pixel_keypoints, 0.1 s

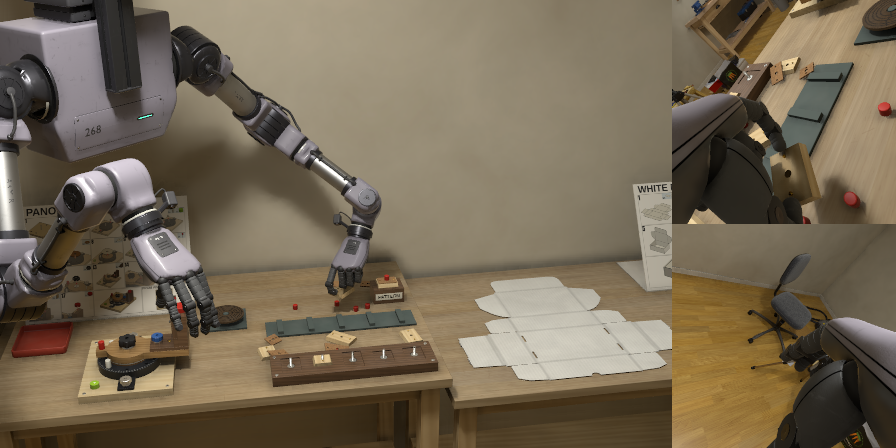R -239 139 1338, 2 92 38, 76 23 -61, 96, tips 15 -12 123, 26 105 124, 5 106 125, -16 106 122, -40 102 103. L 20 168 2138, 2 92 38, 47 -35 81, 28, tips 15 -18 109, 24 -78 110, 5 -44 63, -12 -42 56, -28 -39 52. Base. Camera 1879, -2 -92 -38

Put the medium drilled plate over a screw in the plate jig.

R341526500326613500373646500 L517543481520604479516612484t501491498i499509497m500500500r500500500l500500500 B500500500
